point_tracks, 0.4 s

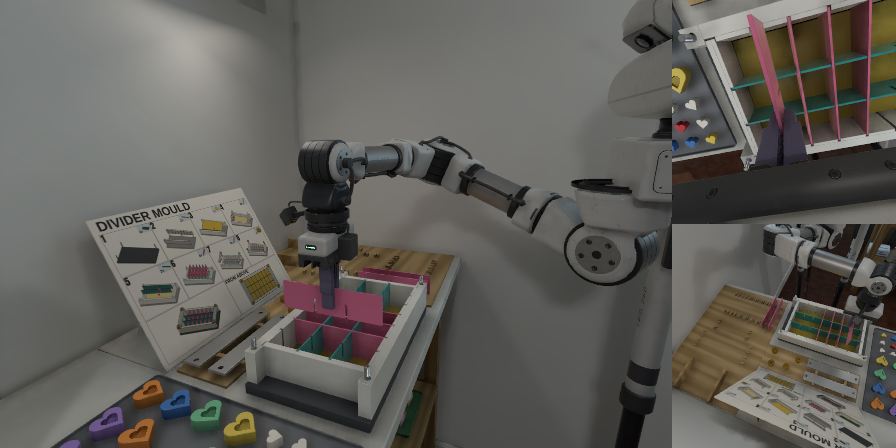R -10 124 603, 3 97 24, 42 -23 88, 2. Base. Camera 397, -3 -97 -24
0: (326.7, 228.1, 0.574)
1: (326.1, 301.5, 0.593)
2: (332.0, 296.0, 0.612)
base: (0.000, 0.000, 0.000)

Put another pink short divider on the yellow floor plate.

0: (321.0, 239.6, 0.561)
1: (320.8, 314.0, 0.581)
2: (326.4, 308.5, 0.599)
